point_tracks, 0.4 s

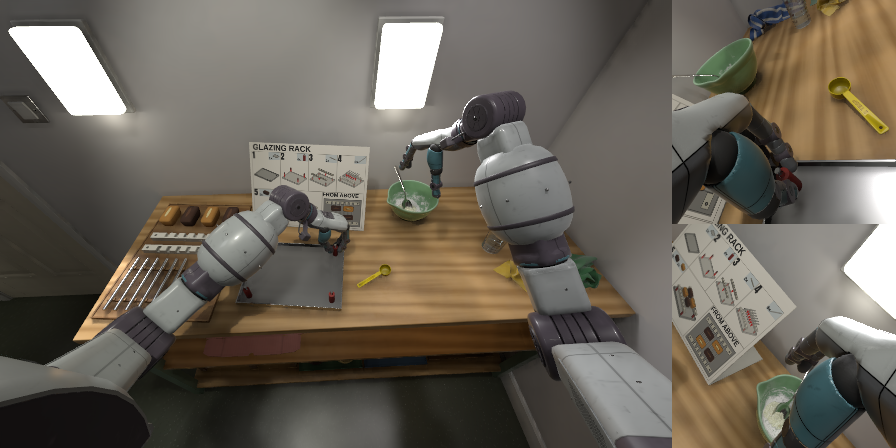R 239 -133 734, 0 68 73, -43 -66 62, 119, tips 21 -14 152, 30 130 154, 6 130 155. L -5 77 857, 2 71 70, -90 33 -30, 6, tips 22 -44 153, 34 -73 154, 9 -69 154. Base. Camera 726, 0 -68 -73
0: (430.3, 137.4, 0.647)
1: (435.1, 190.6, 0.691)
2: (404.4, 163.7, 0.777)
3: (0.021, -0.014, 0.152)
4: (0.030, 0.130, 0.154)
5: (0.006, 0.130, 0.155)
10: (332.3, 220.3, 0.773)
11: (329.9, 247.6, 0.853)
12: (337.0, 244.8, 0.861)
13: (0.022, -0.044, 0.153)
14: (0.034, -0.073, 0.154)
15: (0.009, -0.069, 0.154)
base: (0.000, 0.000, 0.000)

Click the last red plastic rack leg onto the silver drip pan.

0: (430.6, 136.9, 0.646)
1: (435.3, 190.2, 0.690)
2: (404.6, 163.3, 0.776)
3: (0.021, -0.013, 0.152)
10: (332.5, 219.7, 0.772)
11: (330.9, 246.9, 0.853)
12: (336.3, 244.8, 0.859)
13: (0.023, -0.058, 0.148)
14: (0.032, -0.064, 0.151)
15: (0.009, -0.063, 0.152)
